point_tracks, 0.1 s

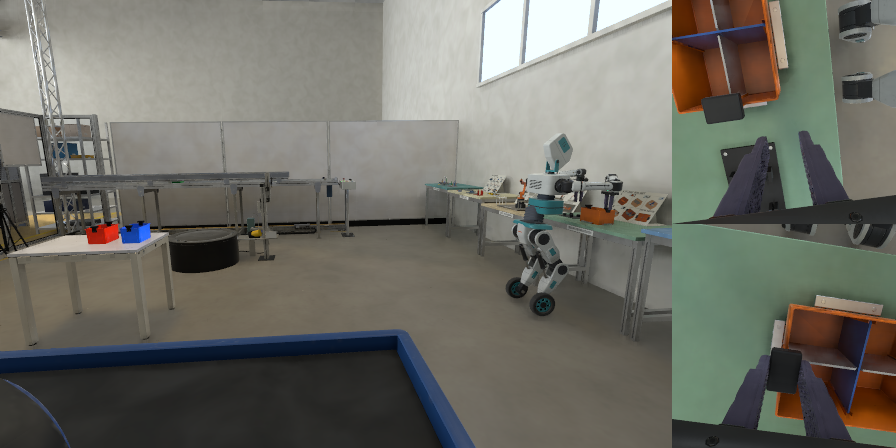R 2312 -134 2962, 2 98 18, -8 -18 98, 33. L 2220 -216 3196, 2 98 19, -100 3 -8, 36. Base. Camera 596, -1 -98 -19
0: (608.7, 193.1, 2.940)
1: (609.6, 207.6, 2.936)
2: (604.3, 206.8, 2.987)
10: (578.5, 186.4, 3.173)
11: (574.1, 199.5, 3.193)
12: (579.8, 199.4, 3.198)
base: (0.000, 0.000, 0.000)

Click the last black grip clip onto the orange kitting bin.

0: (608.6, 193.5, 2.940)
1: (608.9, 207.9, 2.943)
2: (604.9, 207.3, 2.982)
10: (578.6, 186.4, 3.173)
11: (574.3, 199.6, 3.194)
12: (580.0, 199.4, 3.198)
